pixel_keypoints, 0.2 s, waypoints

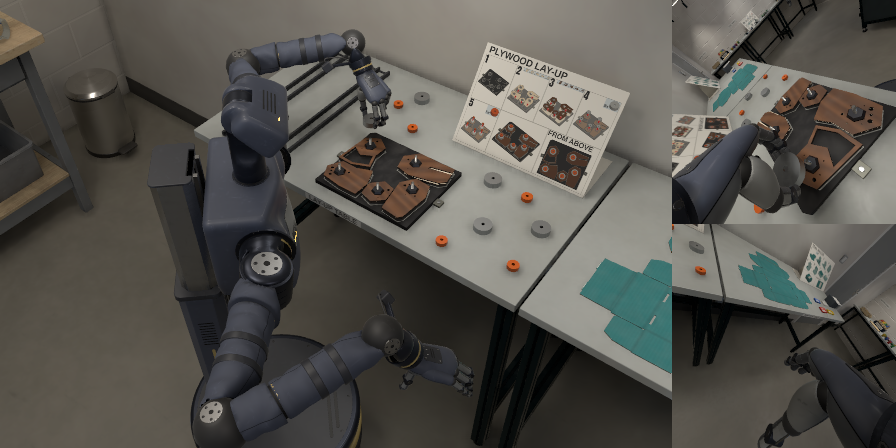R 191 308 1355, 4 69 72, 100 -9 3, 96, tips 15 -12 123, 21 106 124, 4 106 125, -13 107 122, -28 104 102. L 103 -304 2009, 5 68 73, -58 -58 58, 42, tips 15 -17 124, 24 -75 125, 6 -74 125, -10 -41 57, -22 -42 51. Base. Camera 1351, -4 -69 -72

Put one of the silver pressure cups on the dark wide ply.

R600682500t500500500i500500500r500500500 L521308483520352482524367484t501482497i499509498m500508498r500500500l500500500 B500500500
